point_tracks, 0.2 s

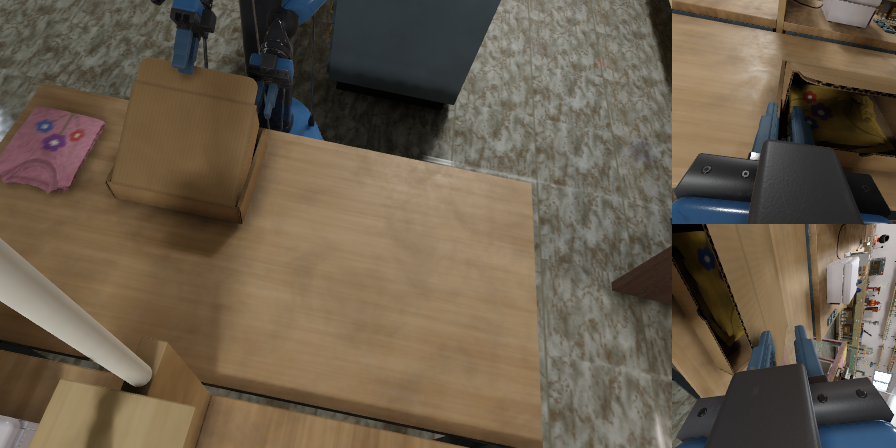R -313 -326 940, -19 98 5, -1 5 -100, 26. L -166 -253 1023, -19 96 -20, -98 -18 3, 16. Base. Camera 901, 10 -49 -87
0: (192.7, 5.1, 0.935)
1: (186.0, 67.1, 0.964)
2: (178.3, 60.4, 0.917)
10: (272.2, 61.5, 1.047)
11: (252.7, 108.0, 1.023)
12: (268.7, 110.9, 1.022)
base: (0.000, 0.000, 0.000)

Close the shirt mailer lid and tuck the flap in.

0: (192.6, 5.2, 0.935)
1: (185.9, 67.2, 0.964)
2: (178.2, 60.4, 0.917)
10: (273.9, 57.5, 1.034)
11: (255.8, 107.2, 1.025)
12: (270.4, 109.9, 1.024)
